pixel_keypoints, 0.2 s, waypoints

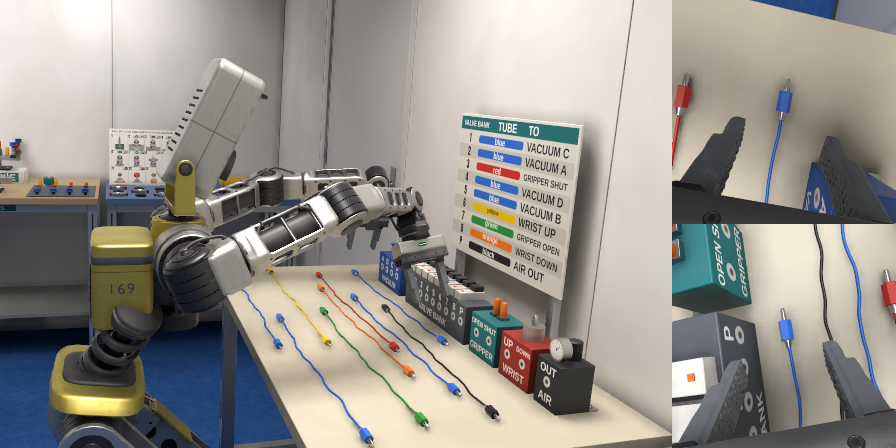R 206 151 1481, 24 95 -21, -93 16 -32, 60. L 72 57 1921, -17 83 52, 95 1 30, 60. Base. Camera 521, 6 -98 -19

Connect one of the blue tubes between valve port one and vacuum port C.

R579541506611613505575625506 L533489504539541505510542503 B500500500
